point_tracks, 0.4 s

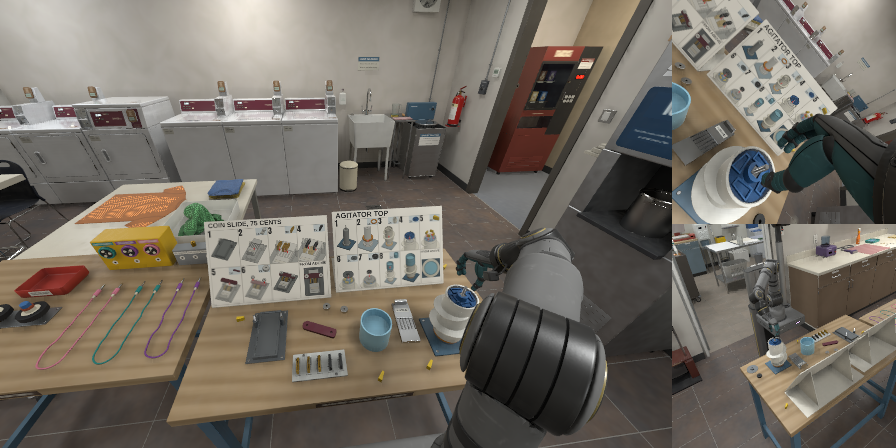R 342 143 625, -1 82 57, -19 -56 81, 40, tips 13 13 105, 18 65 105, 4 65 106. Base. Camera 719, 0 -83 -56
0: (483.4, 241.9, 0.557)
1: (474.3, 286.8, 0.601)
2: (459.7, 269.7, 0.649)
3: (0.013, 0.013, 0.105)
4: (0.018, 0.065, 0.105)
5: (0.004, 0.065, 0.106)
base: (0.000, 0.000, 0.000)

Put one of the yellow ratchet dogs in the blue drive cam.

0: (484.1, 240.5, 0.555)
1: (474.9, 285.7, 0.599)
2: (460.2, 268.6, 0.647)
3: (0.012, 0.012, 0.105)
5: (0.004, 0.065, 0.105)
